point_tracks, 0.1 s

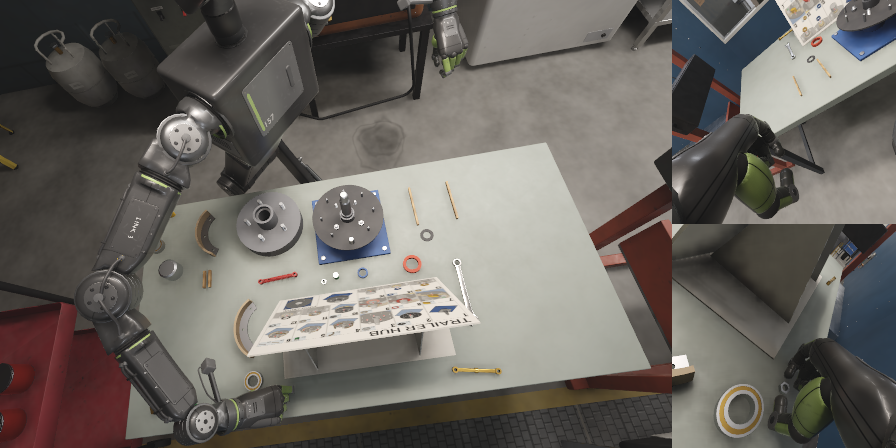R -148 417 839, 10 38 92, 97 -24 -1, 13, tips 17 27 106, 18 67 108, 6 44 74, -10 41 65, -21 38 59. L 292 -431 969, 12 39 91, -26 -87 41, 8, tips 18 -30 106, 18 -63 108, 7 -43 74, -10 -40 66, -22 -39 60. Base. Camera 1761, -11 -40 -91
0: (259.4, 398.1, 0.729)
1: (267.7, 395.4, 0.839)
2: (280.8, 392.2, 0.839)
3: (0.017, 0.027, 0.106)
4: (0.018, 0.067, 0.108)
5: (0.006, 0.044, 0.074)
6: (-0.010, 0.041, 0.065)
7: (-0.021, 0.038, 0.059)
10: (446.1, 31.6, 0.859)
11: (436.8, 66.5, 0.975)
12: (440.6, 73.3, 0.963)
13: (0.018, -0.030, 0.106)
14: (0.018, -0.063, 0.108)
15: (0.007, -0.043, 0.074)
16: (-0.010, -0.040, 0.066)
17: (-0.022, -0.039, 0.060)
base: (0.000, 0.000, 0.000)

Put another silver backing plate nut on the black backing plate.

0: (259.9, 397.9, 0.733)
1: (268.1, 395.2, 0.844)
2: (281.1, 392.1, 0.843)
7: (-0.021, 0.039, 0.059)
10: (446.2, 31.5, 0.860)
11: (436.9, 66.5, 0.975)
12: (440.7, 73.2, 0.963)
13: (0.018, -0.031, 0.106)
14: (0.018, -0.063, 0.107)
17: (-0.021, -0.039, 0.059)
